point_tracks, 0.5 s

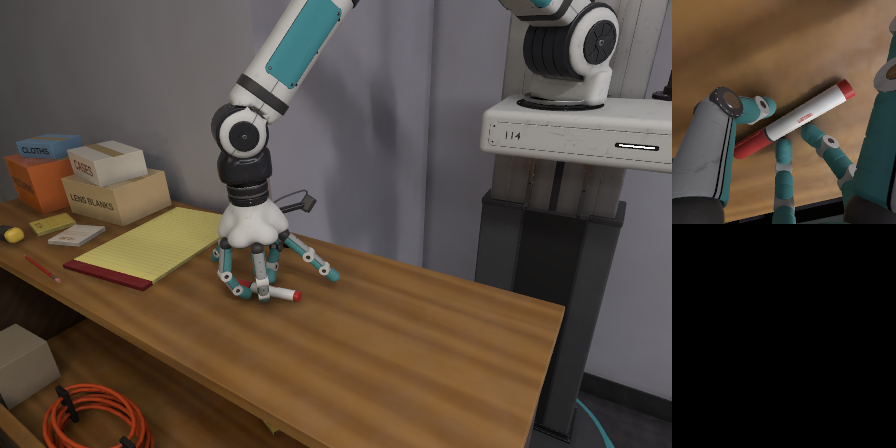R -121 99 704, 5 91 42, -36 41 -84, 36, tips 0 -26 146, 113 -36 129, 15 21 147, -16 21 147, -113 -36 129. Camera 400, -5 -90 -42
0: (251.0, 216.3, 0.654)
1: (269.3, 274.7, 0.728)
2: (251.7, 292.8, 0.681)
3: (0.000, -0.026, 0.146)
4: (0.113, -0.036, 0.129)
5: (0.015, 0.021, 0.147)
6: (-0.016, 0.021, 0.147)
7: (-0.113, -0.036, 0.129)

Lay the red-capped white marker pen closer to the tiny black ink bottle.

0: (251.5, 217.3, 0.655)
1: (267.2, 278.0, 0.722)
2: (254.8, 290.7, 0.689)
3: (0.000, -0.019, 0.147)
5: (0.010, 0.013, 0.147)
6: (-0.010, 0.013, 0.147)
